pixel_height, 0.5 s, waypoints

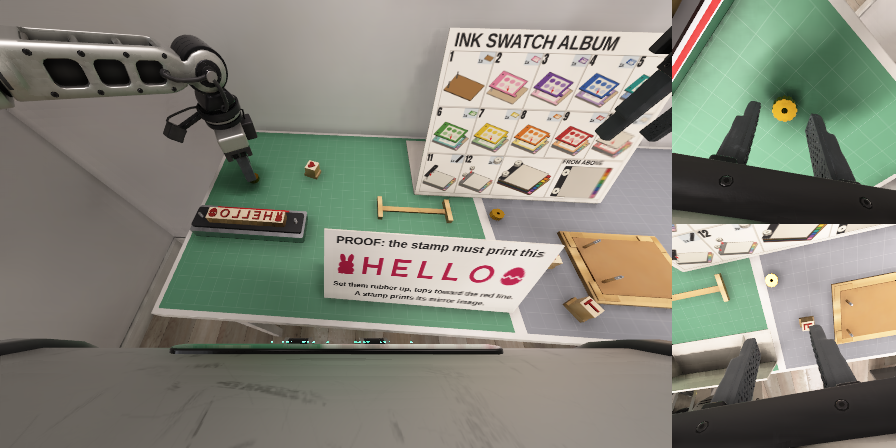R 373 178 246, 0 100 0, 100 0 -3, 47. L -203 373 374, 0 100 0, -42 0 91, 44. Base. Head 0 59. Camera 419, 0 86 52, 100 0 0

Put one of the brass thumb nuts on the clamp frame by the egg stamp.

R634127241500500500500 L247167043500500500500 B500500500
